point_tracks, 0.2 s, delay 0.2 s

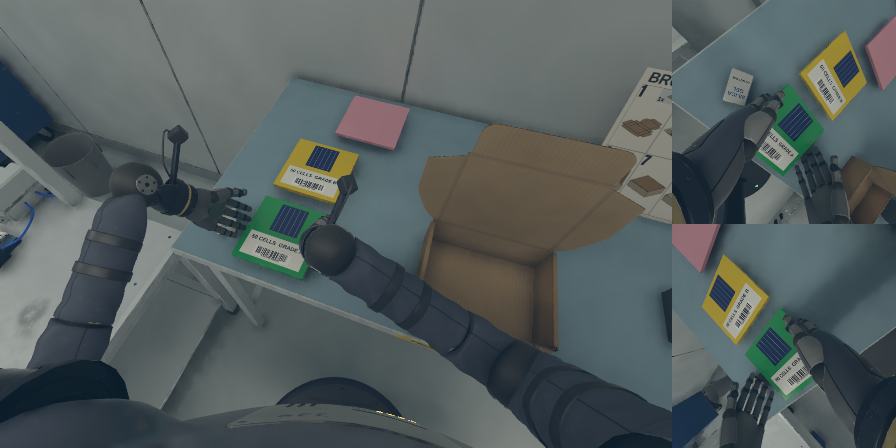R -96 2 662, -77 -24 59, 54 25 81, 30, tips 56 104 75, 27 144 97, 4 153 102, -17 144 97, -40 123 85. L -157 -16 672, 92 31 25, 26 1 -96, 30, tips 55 -104 74, 27 -143 96, 4 -153 102, -18 -145 97, -40 -123 85. Base. Head 7 58. Camera 1476, 0 -52 -85
0: (333.0, 240.2, 0.592)
1: (278.5, 220.7, 0.642)
2: (294.7, 226.8, 0.682)
3: (0.056, 0.104, 0.075)
4: (0.027, 0.144, 0.097)
5: (0.004, 0.153, 0.102)
6: (-0.017, 0.144, 0.097)
7: (-0.040, 0.123, 0.085)
10: (197.2, 195.8, 0.642)
11: (258.2, 214.9, 0.648)
12: (257.2, 215.3, 0.696)
13: (0.055, -0.104, 0.074)
14: (0.027, -0.143, 0.096)
15: (0.004, -0.153, 0.102)
16: (-0.018, -0.145, 0.097)
17: (-0.040, -0.123, 0.085)
base: (0.000, 0.000, 0.000)
head: (0.119, 1.019)

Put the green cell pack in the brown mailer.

0: (324.1, 237.8, 0.595)
1: (270.6, 218.5, 0.645)
2: (287.3, 224.8, 0.685)
3: (0.055, 0.103, 0.075)
6: (-0.018, 0.147, 0.095)
7: (-0.040, 0.122, 0.086)
10: (205.4, 198.3, 0.639)
11: (266.7, 217.5, 0.645)
12: (265.1, 217.7, 0.693)
14: (0.027, -0.144, 0.097)
16: (-0.018, -0.144, 0.098)
17: (-0.040, -0.123, 0.086)
